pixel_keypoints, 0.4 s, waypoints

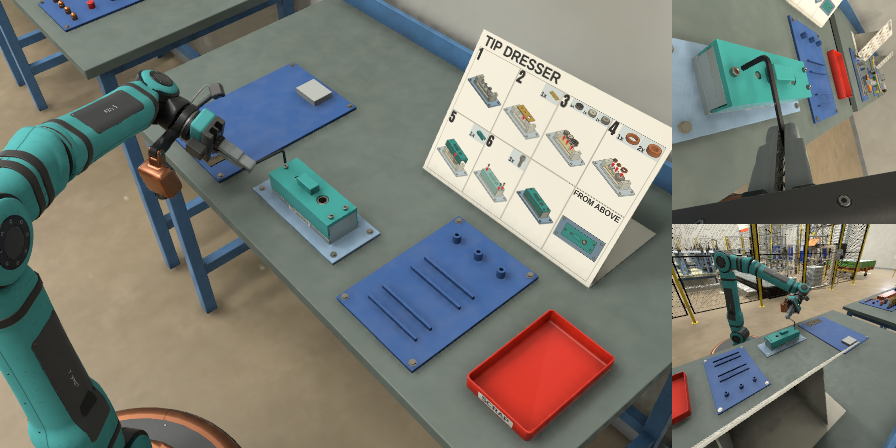R -168 -113 1378, 82 58 0, 22 -31 -92, 4. Camera 1018, -7 -69 -72

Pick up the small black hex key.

R360360504411417503412412506
